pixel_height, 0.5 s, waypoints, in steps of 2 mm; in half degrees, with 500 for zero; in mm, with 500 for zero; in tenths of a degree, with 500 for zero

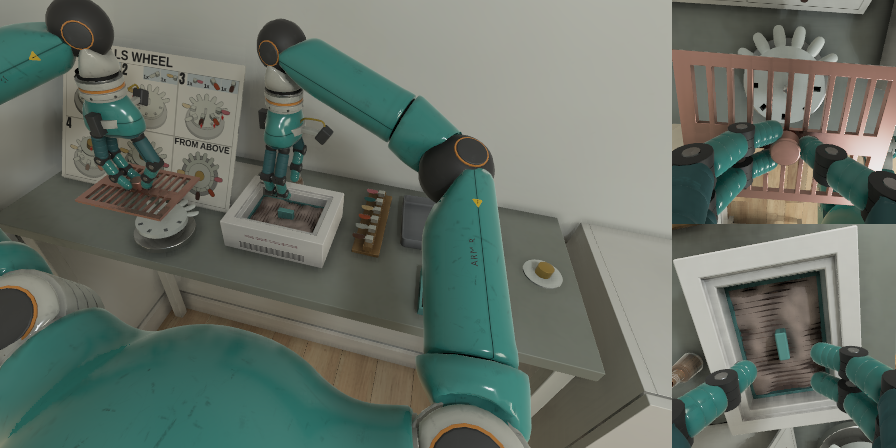R -67 400 556, 0 100 0, -36 0 -93, 38, tips 0 -28 145, 12 27 146, -12 27 146. L -319 379 516, 0 100 0, 97 0 -24, 11, tips 0 18 145, 12 -9 146, -12 -11 146. Base. Camera 1326, 4 67 74, 100 -6 0

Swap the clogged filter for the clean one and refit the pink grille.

R283181462500486501501t500500500i500500500m500500500 L135178474500500500489t500480491i500514493m500517492
